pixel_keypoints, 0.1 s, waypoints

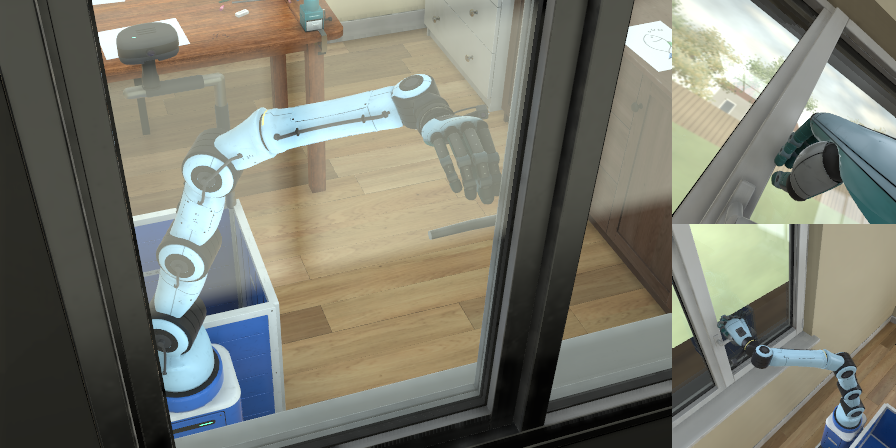R 235 -52 1453, 28 91 -32, 9 -35 -93, 12, tips 18 44 148, 25 70 150, 4 79 153, -15 68 145, -33 70 130. Camera 2386, -1 -77 -64

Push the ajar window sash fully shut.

R591373514618469498620454502t500500500i500498500m501494498r500500500
